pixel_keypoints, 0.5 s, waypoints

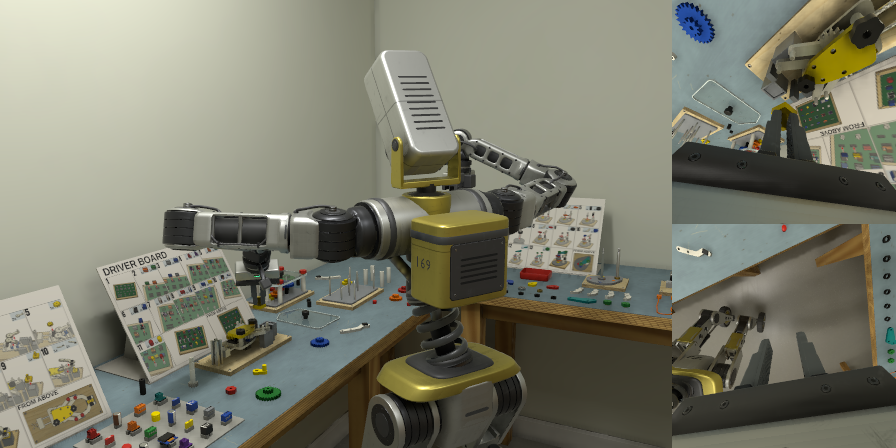R 348 -29 1754, 2 98 19, 62 -16 77, 33. L -205 200 1640, -3 78 62, -99 5 -12, 9. Base. Camera 629, -2 -98 -19

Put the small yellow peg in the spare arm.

R621421500616485500625481500 L429568517426617517434616516 B500500500
